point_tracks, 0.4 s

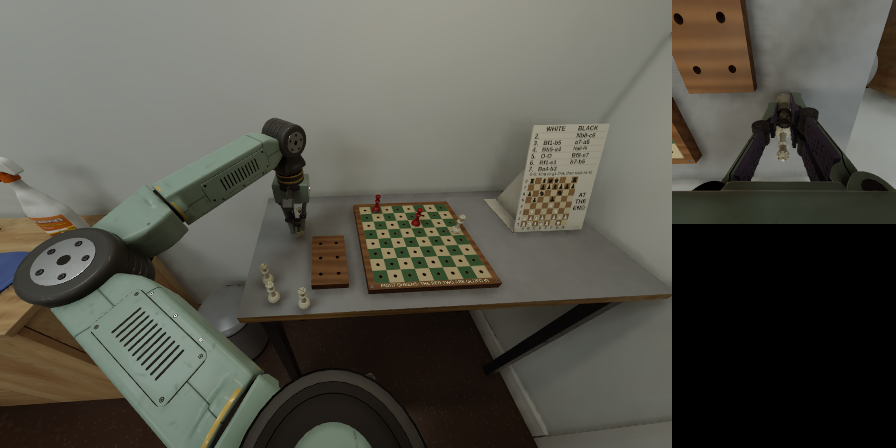R -108 0 635, 0 73 69, -100 2 -2, 14. Base. Camera 488, 0 -73 -68
0: (291.1, 187.7, 0.552)
1: (302.8, 223.0, 0.635)
2: (290.7, 223.1, 0.634)
base: (0.000, 0.000, 0.000)

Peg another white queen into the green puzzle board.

0: (289.9, 175.0, 0.528)
1: (301.2, 213.4, 0.611)
2: (290.5, 213.6, 0.610)
